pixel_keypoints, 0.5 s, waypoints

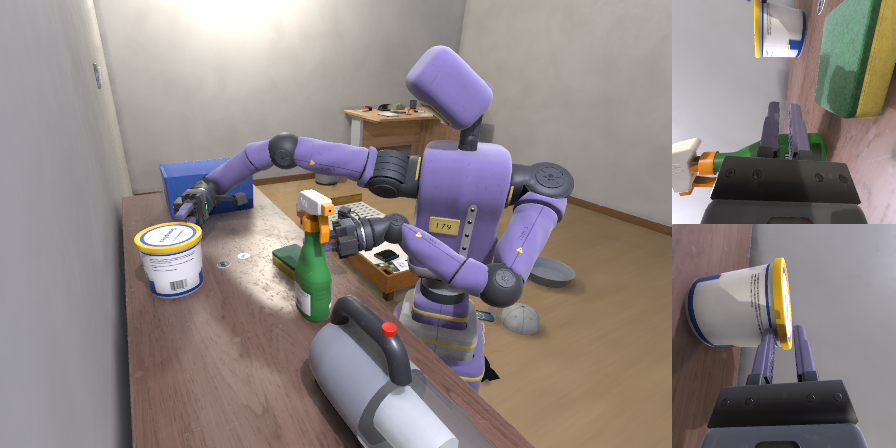R -310 -5 751, -1 45 -89, 2 -89 -45, 20. L -52 43 736, -97 19 -15, 11 90 43, 10. Camera 413, 3 -92 -40

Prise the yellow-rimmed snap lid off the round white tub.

R367459499348500494347487505 L530513498474542500472519497
